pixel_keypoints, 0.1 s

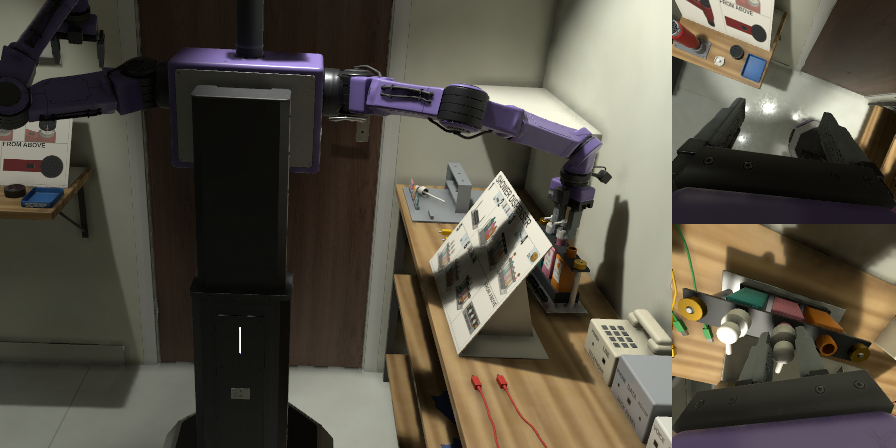R 549 16 1659, -5 91 41, 52 37 -77, 31. L -651 -418 1749, -20 64 74, 97 2 24, 94. Base. Camera 828, 5 -91 -41

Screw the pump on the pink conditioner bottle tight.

R734440501721507494728511509 L241193500 B500500500
